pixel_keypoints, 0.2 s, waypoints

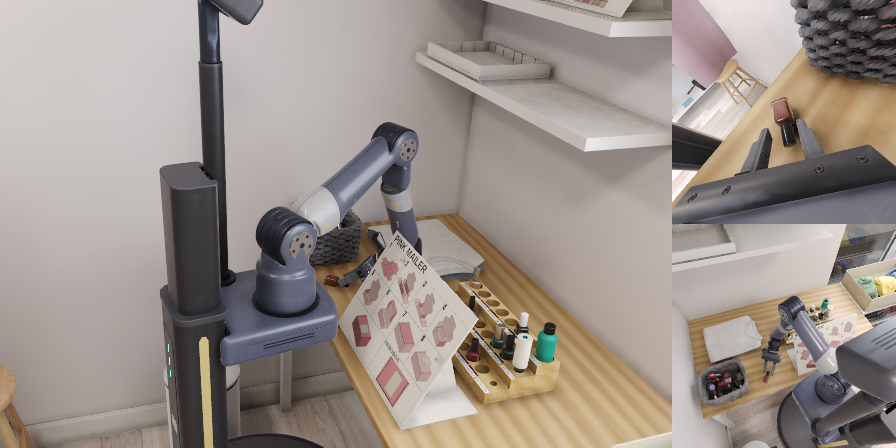R 28 162 1969, -79 41 46, 37 -28 89, 38. Base. Camera 1034, 4 -90 -44

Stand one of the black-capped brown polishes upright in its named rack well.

R539559500504589506510579501 B500500500
